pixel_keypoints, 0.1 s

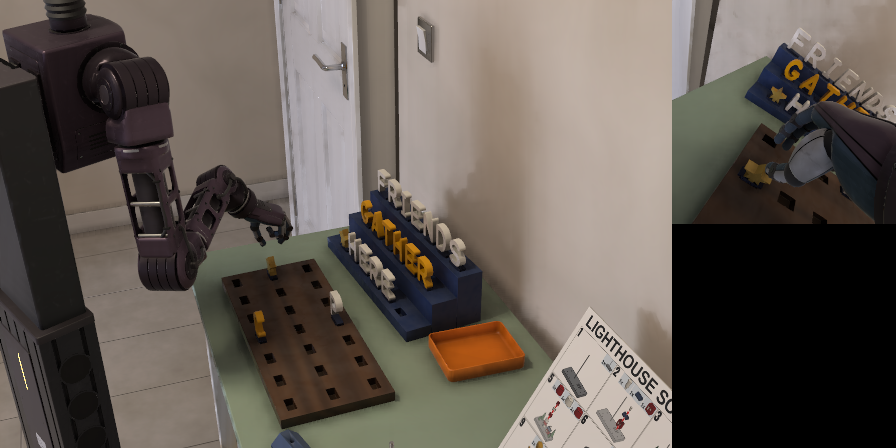R -136 32 1920, 5 79 61, 94 -24 23, 23, tips 13 21 104, 20 57 105, 6 57 105, -8 34 55, -18 33 50. Base. Camera 1063, -4 -87 -48

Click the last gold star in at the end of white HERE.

R428468505423541504445532505t500499500i500500500m500500500r500500500l500500500 B500500500
